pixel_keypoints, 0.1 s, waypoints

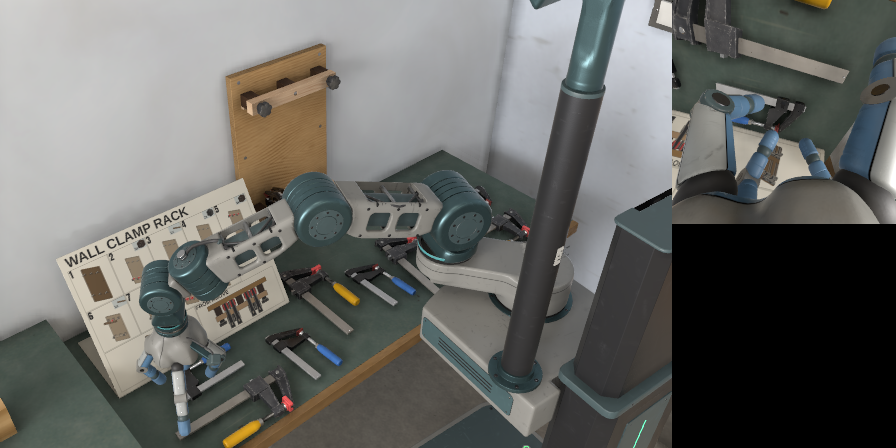R -290 287 1343, -1 70 72, -99 11 -13, 73, tips 0 -47 157, 125 0 136, 0 45 157, -24 0 157. Base. Camera 1119, 0 -79 -61

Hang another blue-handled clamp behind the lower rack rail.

R340668500371717500325726500t500503500i500500501m500498500r497500500 B500500500
